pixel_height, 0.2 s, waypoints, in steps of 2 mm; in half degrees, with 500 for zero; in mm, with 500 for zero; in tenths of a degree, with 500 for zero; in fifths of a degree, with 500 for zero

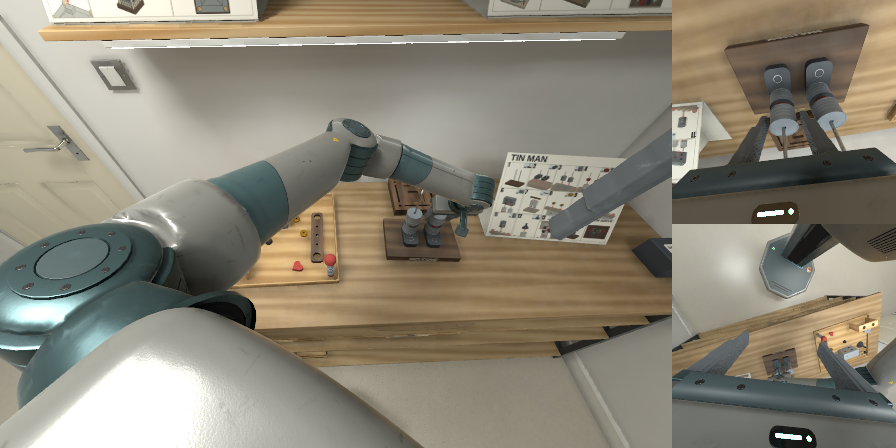R 295 223 144, -18 98 9, -92 -20 35, 128. L 338 671 572, 2 88 47, -100 0 4, 60. Base. Head 36 51. Camera 1583, 0 78 63, 100 0 0

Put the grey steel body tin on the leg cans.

R631250680500500500500 L437226456500499501500 B500500500 E497499
